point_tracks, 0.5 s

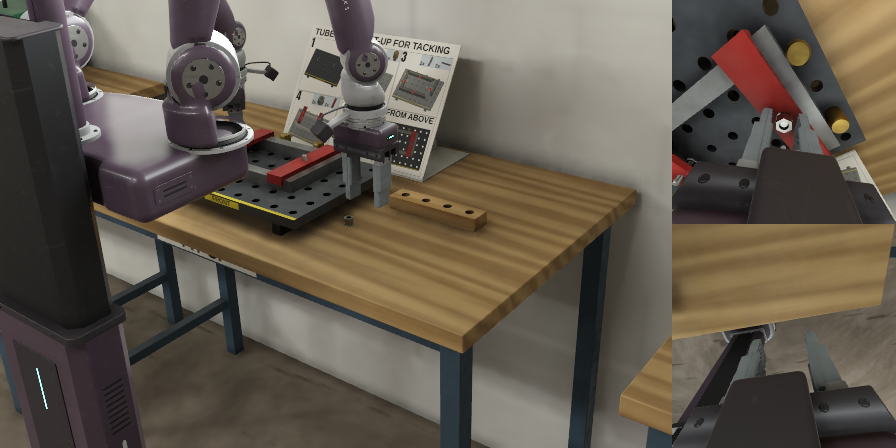R 51 -49 1398, 4 90 44, 77 25 -59, 48. L -217 -196 1907, 5 90 43, -10 -42 90, 28. Base. Camera 1603, -5 -90 -44
0: (364.3, 122.7, 1.345)
1: (350.1, 188.2, 1.417)
2: (383.1, 197.8, 1.378)
10: (231.2, 81.9, 1.855)
11: (237.0, 131.0, 1.929)
12: (236.9, 138.2, 1.885)
base: (0.000, 0.000, 0.000)

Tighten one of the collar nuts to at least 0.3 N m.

0: (364.3, 122.6, 1.345)
1: (350.1, 188.1, 1.418)
2: (383.0, 197.7, 1.378)
10: (231.4, 81.7, 1.855)
11: (237.0, 132.9, 1.916)
12: (237.1, 135.9, 1.898)
